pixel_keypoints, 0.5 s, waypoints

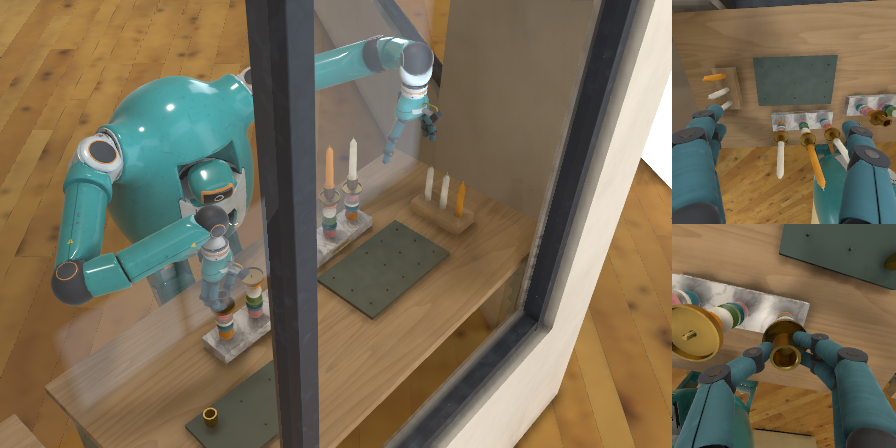R -263 170 1698, -1 75 67, -46 59 -66, 20, tips 0 -19 145, 12 18 146, -12 18 146. L 175 -190 1772, -1 75 67, -74 44 -51, 126, tips 0 75 145, 12 -74 147, -12 -74 147. Base. Camera 1432, 1 -75 -67

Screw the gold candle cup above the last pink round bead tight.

R381553500390603497383613503t500515494i500490497m500490497 L575318500 B500500500
